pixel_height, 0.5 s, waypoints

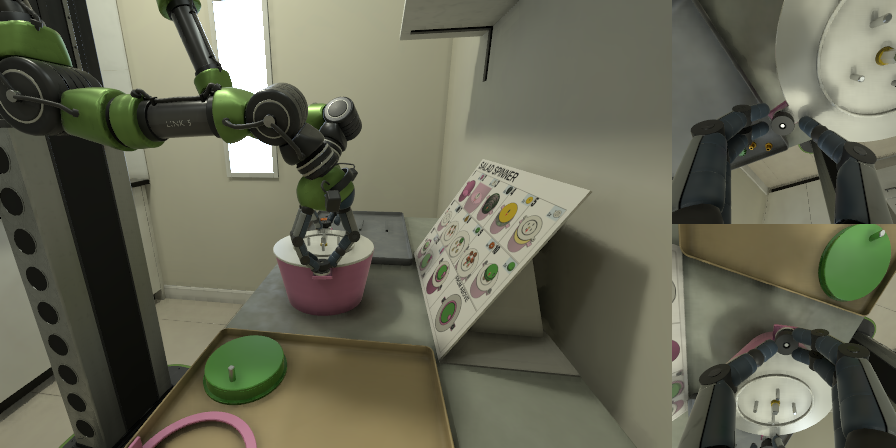R -22 203 468, -5 100 -2, -97 -5 -25, 15, tips 0 -16 143, 12 17 146, -12 15 145. L -24 203 693, 3 100 4, -67 5 -74, 32, tips 0 25 145, 12 -24 146, -12 -24 146. Base. Camera 336, 0 29 96, 100 1 0

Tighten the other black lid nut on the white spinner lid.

R323258133500500500486t500509497i500487495m500493498 L324219133500500500487t500491501i500508501m500508501 B500500500
